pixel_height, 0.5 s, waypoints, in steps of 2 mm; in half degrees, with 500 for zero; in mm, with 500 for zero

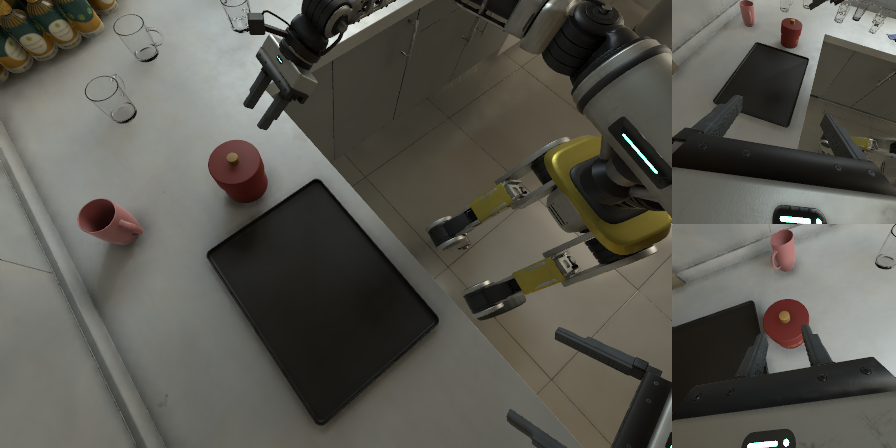R -150 503 415, -63 66 -40, -53 1 85, 48. L 243 427 -33, -64 55 53, 67 7 74, 110. Camera 1505, 0 94 35, 100 1 0

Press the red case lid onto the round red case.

done
